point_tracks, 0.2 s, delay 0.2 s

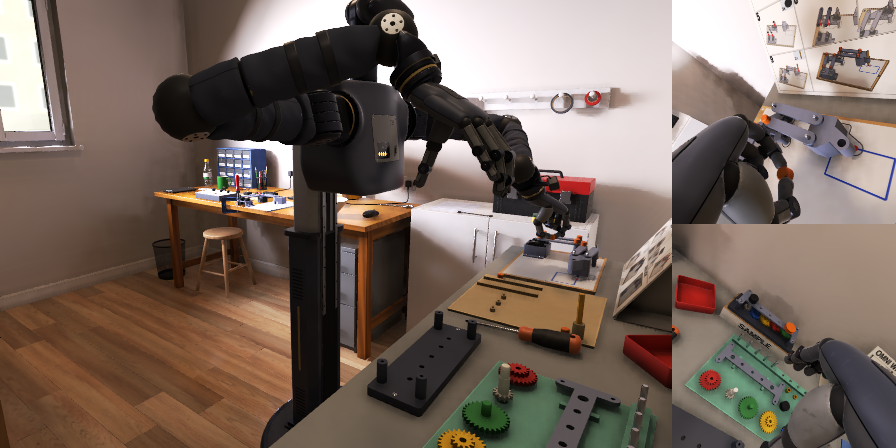R 171 -57 576, 0 97 23, 81 13 -57, 96, tips 15 -12 123, 21 106 124, 4 106 125, -13 107 122, -28 104 102. L 578 42 1120, 3 97 24, -97 8 -22, 3, tips 18 -33 106, 18 -58 108, 7 -45 63, -10 -43 56, -22 -42 51. Base. Camera 388, 0 -97 -22
0: (464.6, 90.8, 0.549)
1: (419.6, 178.7, 0.609)
2: (502.1, 185.0, 0.543)
3: (0.015, -0.012, 0.123)
4: (0.021, 0.106, 0.124)
5: (0.004, 0.106, 0.125)
6: (-0.013, 0.107, 0.122)
7: (-0.028, 0.104, 0.102)
10: (554.6, 194.6, 1.091)
11: (546.5, 239.1, 1.117)
12: (553.9, 238.3, 1.122)
13: (0.018, -0.033, 0.106)
14: (0.018, -0.058, 0.108)
15: (0.007, -0.045, 0.063)
16: (-0.010, -0.043, 0.056)
17: (-0.022, -0.042, 0.051)
base: (0.000, 0.000, 0.000)

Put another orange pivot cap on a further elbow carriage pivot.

0: (464.9, 91.1, 0.549)
1: (419.8, 178.9, 0.609)
2: (502.3, 185.3, 0.543)
10: (591.7, 193.6, 1.115)
11: (583.7, 237.2, 1.141)
12: (589.8, 236.5, 1.145)
13: (0.017, -0.036, 0.104)
14: (0.019, -0.052, 0.106)
16: (-0.010, -0.044, 0.056)
